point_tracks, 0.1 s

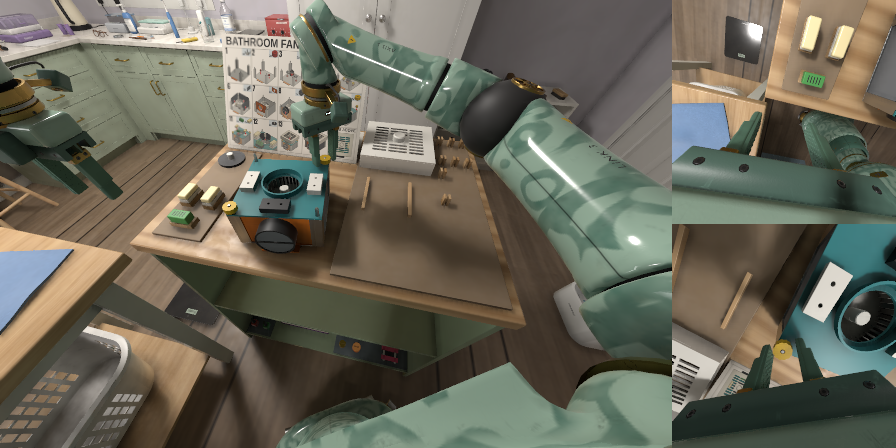R -26 -151 507, 0 64 77, -81 44 -37, 32. L -405 -60 375, 0 64 77, 98 14 -12, 60. Base. Head -17 50. Camera 1263, 0 -64 -77
0: (320.7, 99.7, 0.415)
1: (332.8, 152.4, 0.517)
2: (313.5, 160.1, 0.497)
10: (13.3, 114.4, 0.283)
11: (113.3, 190.0, 0.370)
12: (72.6, 184.1, 0.380)
base: (0.000, 0.000, 0.000)
head: (-0.296, 0.874)

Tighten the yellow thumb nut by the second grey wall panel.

0: (320.9, 99.8, 0.415)
1: (331.6, 151.5, 0.520)
2: (315.0, 161.1, 0.495)
10: (13.2, 114.4, 0.283)
11: (113.2, 190.0, 0.370)
12: (72.5, 184.1, 0.380)
